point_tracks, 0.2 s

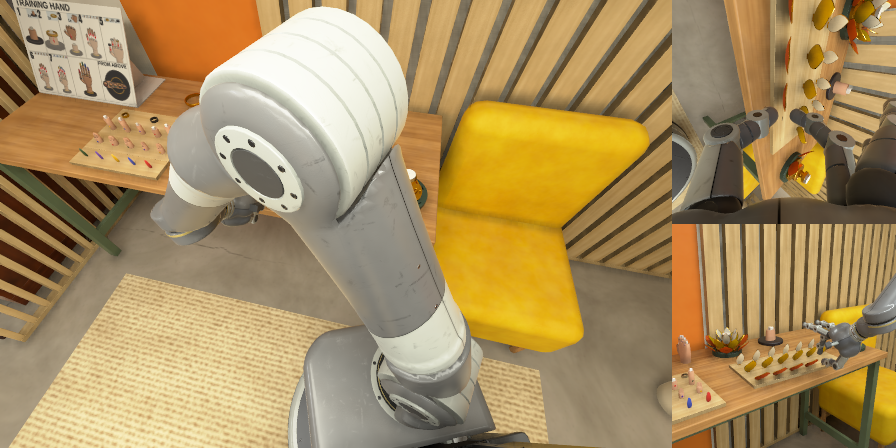R -189 -80 771, 22 -23 95, 18 -94 -27, 15, tips 0 -20 176, 30 124 157, 0 18 178, -30 125 157. Base. Head -10 56. Camera 681, 0 -56 -83
0: (235.7, 198.9, 0.657)
1: (259.9, 198.1, 0.775)
2: (261.5, 184.7, 0.766)
3: (0.000, -0.020, 0.176)
4: (0.030, 0.124, 0.157)
5: (0.000, 0.018, 0.178)
6: (-0.030, 0.125, 0.157)
base: (0.000, 0.000, 0.000)
head: (-0.175, 0.976)

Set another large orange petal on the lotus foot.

0: (236.6, 198.9, 0.660)
1: (260.5, 198.2, 0.778)
2: (262.1, 184.9, 0.769)
head: (-0.177, 0.976)
